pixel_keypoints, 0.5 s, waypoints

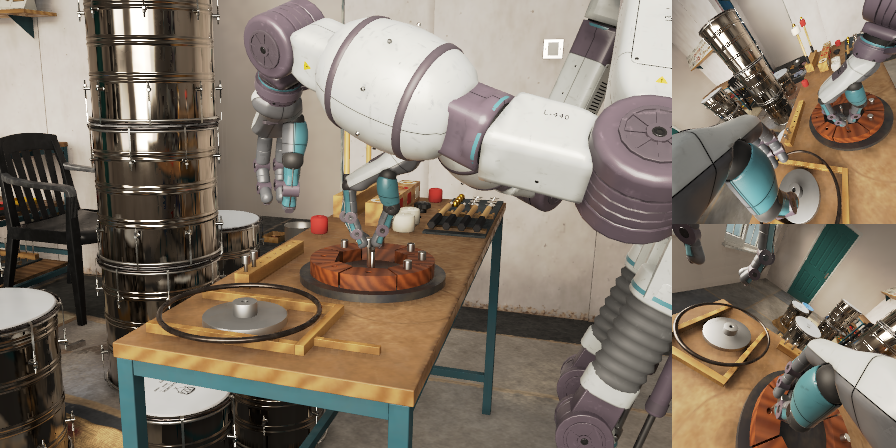R 60 23 1173, -1 98 22, -94 -8 32, 3, tips 22 44 152, 34 67 155, 8 70 154. L -81 -43 987, 0 97 22, 33 21 -92, 50, tips 21 -23 153, 29 -93 154, 6 -93 154. Camera 390, 1 -98 -22

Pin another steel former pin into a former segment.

R533428501537528501527527500t501512496i499495498m500493497 L445336500452463498439450502t500500500i500501500m500500500
